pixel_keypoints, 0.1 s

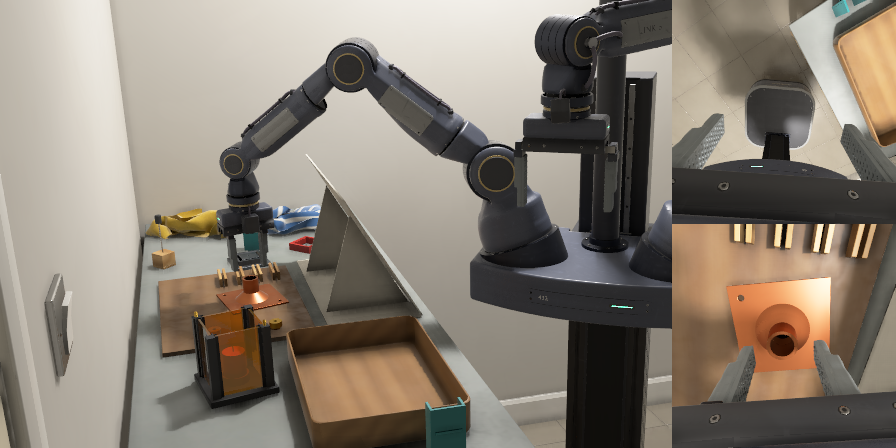R -185 82 1822, 6 95 30, 91 -17 38, 54. L 326 -35 1220, 6 95 30, -91 -7 42, 110. Base. Camera 700, -6 -95 -30

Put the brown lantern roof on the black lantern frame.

R408482500396567500429557500 L728338500681458500773467500 B500500500
